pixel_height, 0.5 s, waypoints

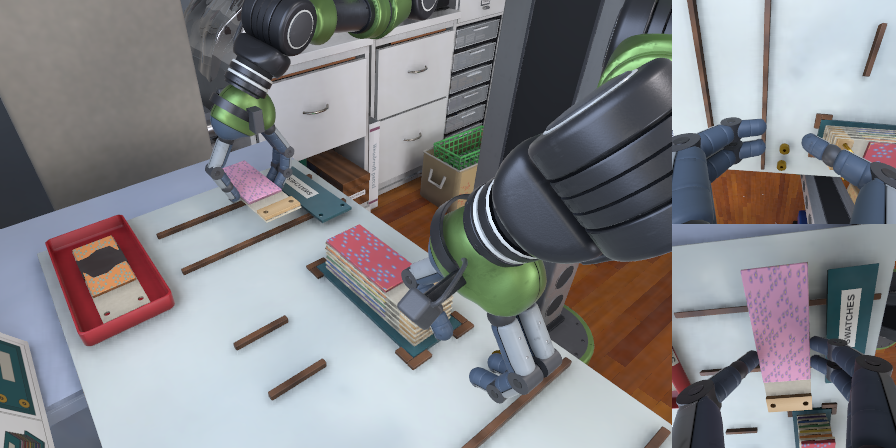R -135 372 603, 0 100 0, 80 0 59, 53, tips 0 -35 145, 12 35 146, -12 35 146. L 101 342 259, 0 100 0, -59 0 81, 34, tips 0 26 129, 12 -25 131, -12 -25 131. Base. Camera 446, -2 60 80, 100 3 0

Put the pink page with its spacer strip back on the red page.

R263169110500500500485t500506499i500494499m500494499 L463355104500500500501t500501500i500500500m500500500 B500500500
